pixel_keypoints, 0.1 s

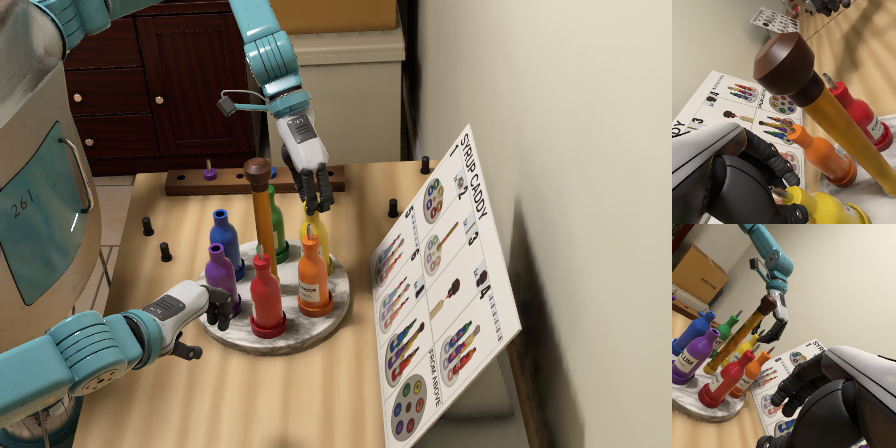R -164 140 1145, 27 48 83, 54 -79 29, 30, tips 15 24 124, 24 69 125, 6 69 125. L -39 -35 1397, 10 78 62, -48 -51 71, 16, tips 15 -31 124, 24 -62 125, 6 -63 125. Base. Camera 1026, -4 -77 -64

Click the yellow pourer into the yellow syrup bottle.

R329605500t500500500i500499500m500499500 L464366500467455501480474499t500502500i500497500m500497500 B500500500
